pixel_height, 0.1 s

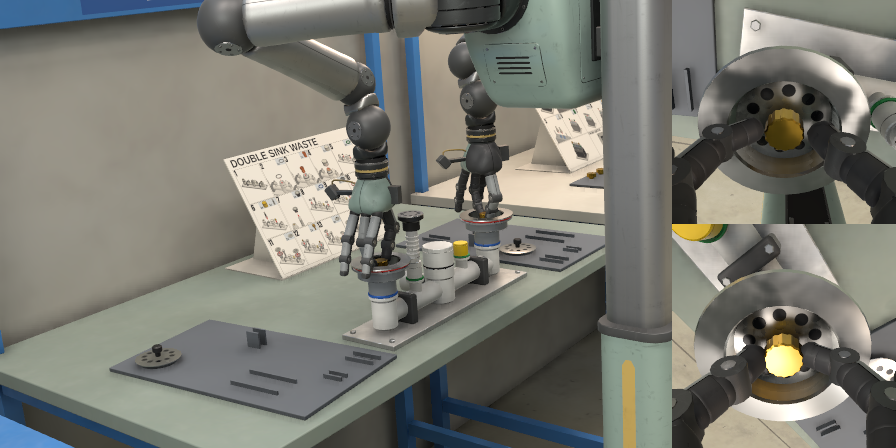R 263 493 1897, 0 100 0, -32 0 95, 19, tips 0 -19 144, 23 79 145, 0 17 146, -23 80 145. L 34 490 1632, 0 100 0, 56 0 83, 27, tips 0 24 144, 23 -78 145, 0 -21 146, -23 -80 145. Base. Camera 641, -2 25 97, 100 9 0

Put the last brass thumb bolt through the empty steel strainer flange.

R485211146500500500486t500514495i500500500m500478491r500500500 L378256150500447500502t500500500i500483490m500498501r500486492 B500500500
